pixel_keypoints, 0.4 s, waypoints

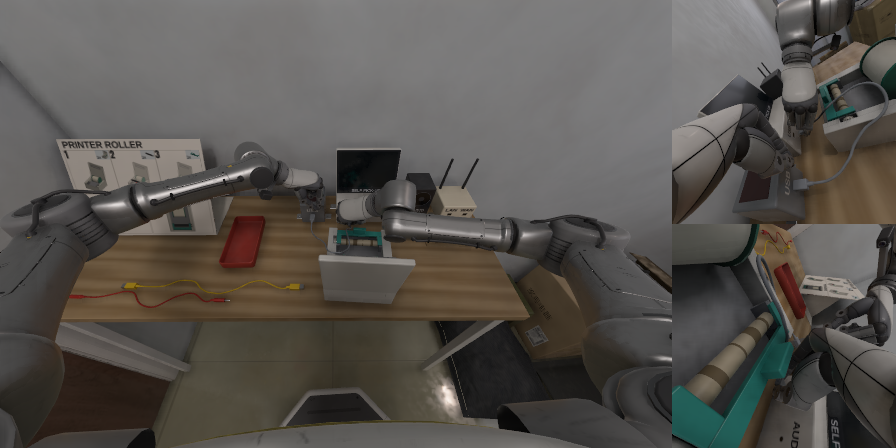R 42 -6 751, 0 22 98, -100 -5 1, 3, tips 16 36 134, 17 63 136, 7 48 67, -11 47 61. L -63 -55 715, 16 60 78, -94 34 -7, 0, tips 18 -46 134, 18 -55 136, 7 -48 68, -11 -47 60. Base. Head -3 48. Camera 1452, 0 -67 -75

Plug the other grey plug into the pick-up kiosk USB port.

R511488499513495501509495502t501513496i502488496m500500500r500500500 L468428506477474505482469505t503473487i506528486m500501500r500500500
